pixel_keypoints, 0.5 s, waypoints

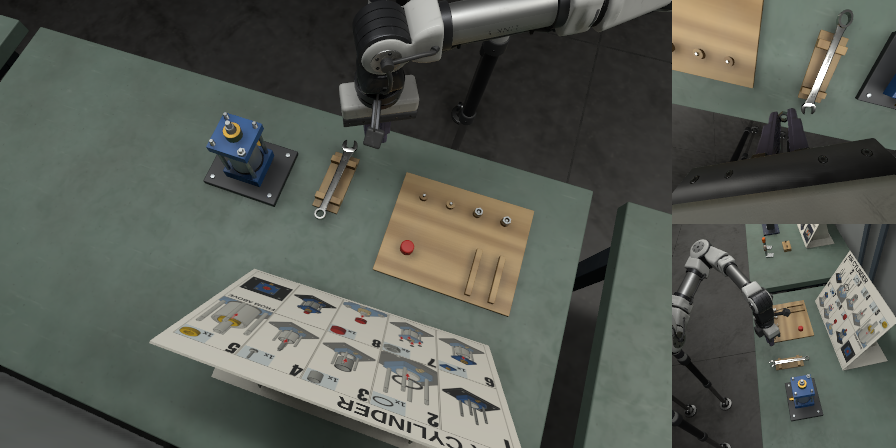R 68 -151 728, 6 33 94, -99 12 2, 12. Base. Camera 747, -5 -33 -94

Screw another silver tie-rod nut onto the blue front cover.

R401233416427309433417319427
